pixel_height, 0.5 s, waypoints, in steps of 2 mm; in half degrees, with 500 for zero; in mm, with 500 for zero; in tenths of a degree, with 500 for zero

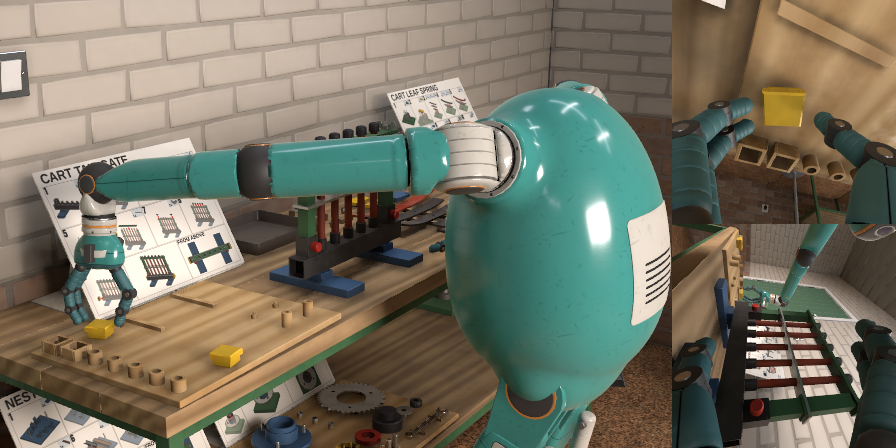R 232 560 1999, -75 -21 -62, 28 -96 -2, 126, tips 0 -75 146, 12 74 147, -12 74 147. L -416 623 1588, -4 99 -14, 96 0 -26, 57, tips 0 38 145, 12 -37 146, -12 -37 147. Base. Camera 1523, 0 28 96, 100 1 0

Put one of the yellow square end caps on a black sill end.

R445216481t500500500i500500500m500500500 L099318447500500500494t500498500i500502501m500502500
